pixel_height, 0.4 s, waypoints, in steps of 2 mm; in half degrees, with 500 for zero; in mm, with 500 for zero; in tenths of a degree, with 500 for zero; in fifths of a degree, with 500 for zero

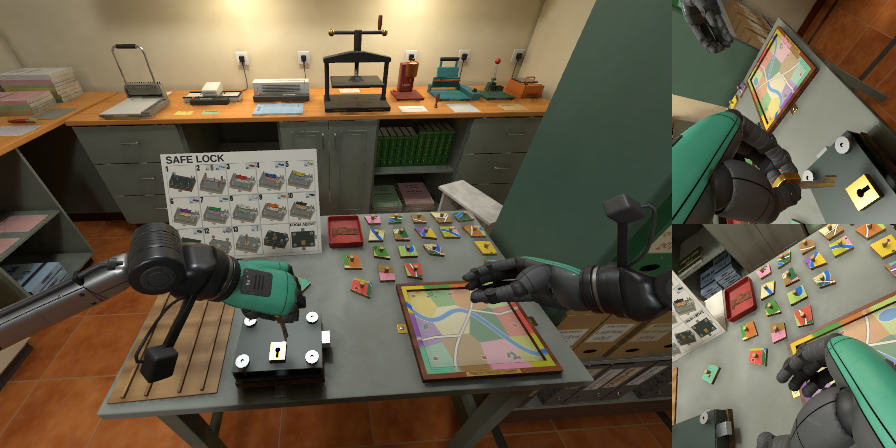R 226 365 290, -88 48 5, 28 43 86, 50, tips 15 14 124, 21 79 125, 4 79 125, -13 79 122, -28 82 110. L -94 408 268, -4 94 33, -100 -3 -3, 3, tips 15 -38 125, 20 -56 125, 3 -54 124, -13 -51 122, -28 -53 109. Base. Head 0 36. Camera 1395, 0 63 78, 100 0 0

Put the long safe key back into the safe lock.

R475287515500500500501t500499500i500500500m500500500r500500500l500500500 L274318491499507500497t499484495i500509496m501506497r500501500l500500500 E500500
